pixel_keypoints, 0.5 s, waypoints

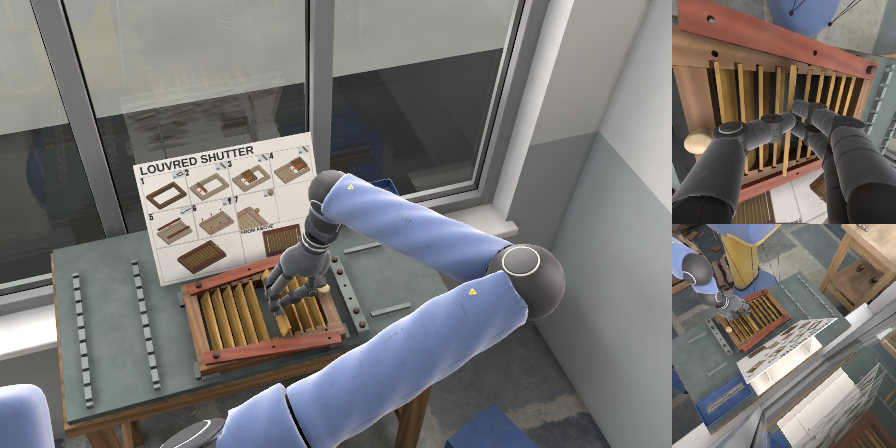R -112 177 1586, -36 74 57, -87 -5 -49, 0, tips 0 3 168, 15 19 180, -15 19 180. Base. Camera 1386, 3 -67 -74

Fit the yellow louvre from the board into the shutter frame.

R466561501453617502445617502t500511492i500490497m500492497 B500501500
